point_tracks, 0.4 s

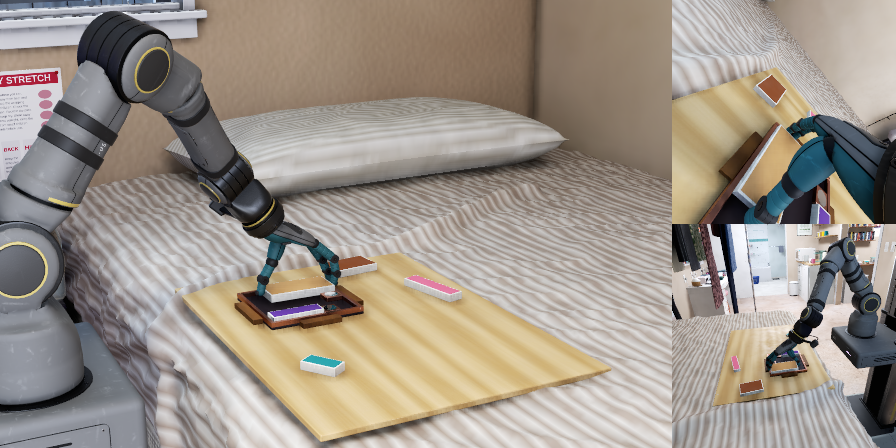R -58 93 1595, 4 96 28, 91 -15 40, 81, tips 13 -20 99, 18 95 101, 4 95 102. Base. Camera 546, -2 -96 -27
0: (292.8, 207.9, 1.561)
1: (265.7, 290.2, 1.575)
2: (326.9, 278.6, 1.615)
3: (0.013, -0.020, 0.099)
4: (0.018, 0.095, 0.101)
5: (0.004, 0.095, 0.102)
base: (0.000, 0.000, 0.000)

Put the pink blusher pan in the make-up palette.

0: (292.9, 207.9, 1.562)
1: (265.8, 290.1, 1.576)
2: (327.0, 278.5, 1.615)
3: (0.013, -0.022, 0.098)
4: (0.018, 0.099, 0.098)
5: (0.004, 0.100, 0.099)
